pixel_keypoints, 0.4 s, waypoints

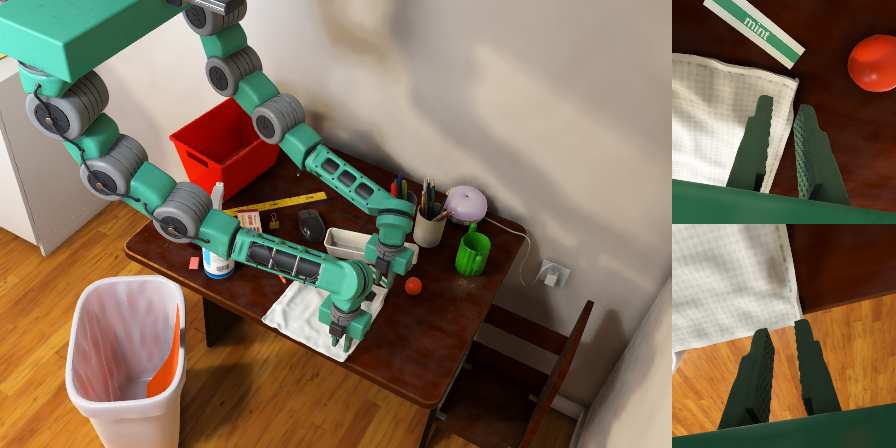R 12 288 1692, -7 71 71, 88 38 -30, 20. L 121 154 1838, -7 71 70, 87 38 -30, 20. Base. Camera 2184, 7 -71 -70

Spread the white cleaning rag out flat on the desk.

R489599466477642468495656467 L543490484546546484529535486 B500500500
